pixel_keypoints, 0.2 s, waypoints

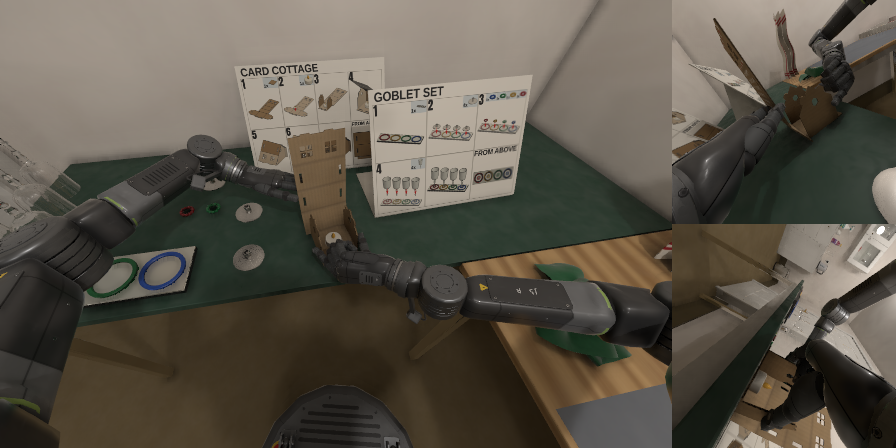R 8 46 518, -36 -56 75, -93 28 -23, 63, tips 16 -6 125, 15 100 125, 6 43 73, -10 41 65, -21 40 59. L -126 -33 599, 39 74 55, -92 31 25, 30, tips 56 -103 75, 26 -143 97, 4 -153 102, -18 -144 98, -40 -121 87. Base. Head 3 40. Camera 473, -1 -64 -77

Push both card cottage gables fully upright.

R527590500519522498486537501t500501500i500499500m500500499r500500500l501500499 L425421488443487481458479485t500500500i500501500m500500500r500500500l500499498 B500500500
